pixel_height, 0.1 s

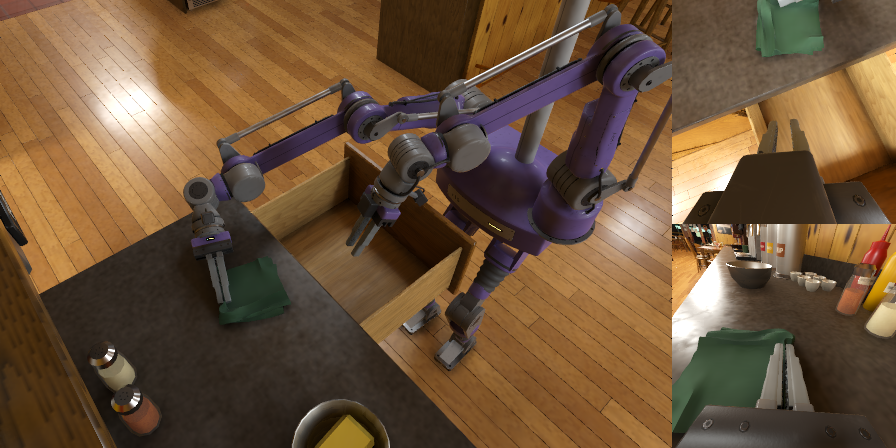R -226 871 523, 28 34 -90, -95 0 -30, 3. L 48 810 616, -40 90 -17, -39 0 92, 18. Camera 1149, 1 77 64, 100 -1 0

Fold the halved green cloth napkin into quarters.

R223297278500500500502 L331256334499500503500
